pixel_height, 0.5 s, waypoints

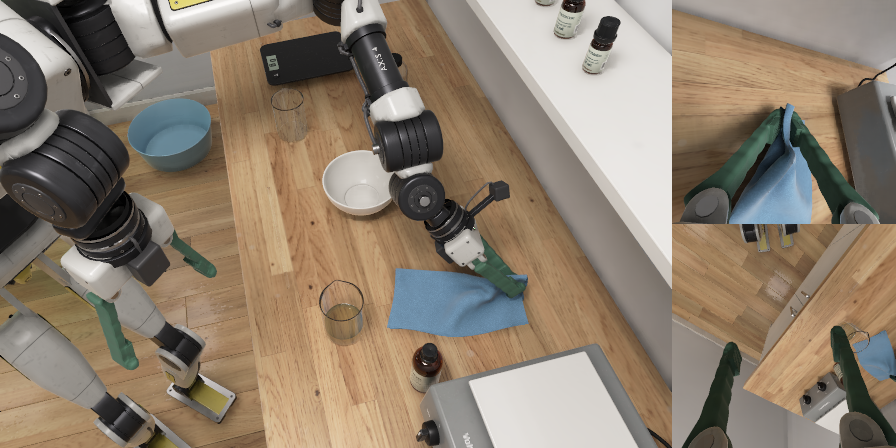R -240 554 292, 0 100 0, 53 0 85, 124. L 250 793 446, 67 68 -29, -4 -36 -93, 3. Camera 828, -5 80 60, 100 6 0

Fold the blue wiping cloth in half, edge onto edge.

R165308274 L515282030504499500497
